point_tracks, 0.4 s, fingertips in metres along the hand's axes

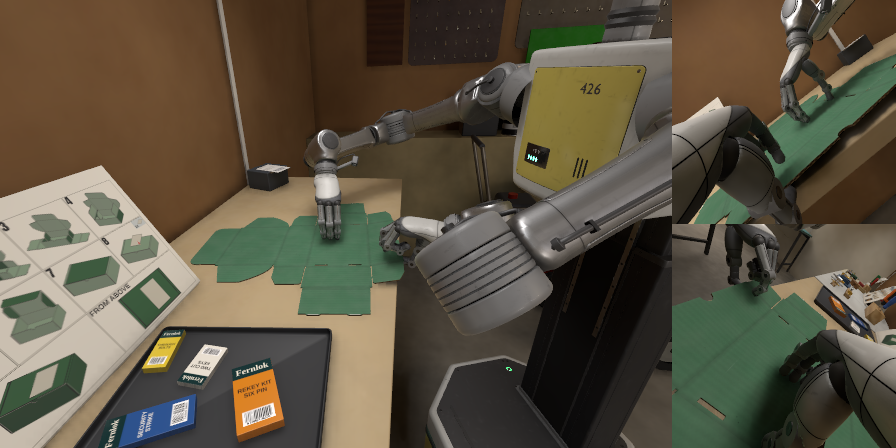R -6 10 901, 4 91 41, 2 41 -91, 71, tips 12 7 134, 25 95 135, 7 94 135, -11 95 131. L 133 75 762, -44 72 54, 83 56 -7, 17, tips 16 -26 122, 18 -73 123, 6 -47 80, -11 -43 72. Camera 1263, -4 -90 -43
0: (331.1, 185.3, 0.852)
1: (332.7, 220.2, 0.943)
2: (333.1, 233.9, 0.859)
3 thumb: (0.012, 0.007, 0.134)
4 index: (0.025, 0.095, 0.135)
5 middle: (0.007, 0.094, 0.135)
6 ring: (-0.011, 0.095, 0.131)
10: (421.3, 217.6, 0.698)
11: (398.2, 259.2, 0.761)
12: (385.0, 250.3, 0.763)
13 thumb: (0.016, -0.026, 0.122)
14 index: (0.018, -0.073, 0.123)
15 middle: (0.006, -0.047, 0.080)
16 ring: (-0.011, -0.043, 0.072)

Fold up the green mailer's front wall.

0: (331.4, 187.6, 0.854)
1: (333.4, 220.9, 0.951)
2: (333.8, 236.9, 0.858)
3 thumb: (0.011, 0.001, 0.133)
4 index: (0.024, 0.095, 0.135)
5 middle: (0.006, 0.103, 0.136)
10: (419.6, 216.3, 0.696)
11: (393.9, 256.3, 0.760)
12: (386.0, 251.0, 0.762)
13 thumb: (0.017, -0.032, 0.121)
15 middle: (0.006, -0.047, 0.081)
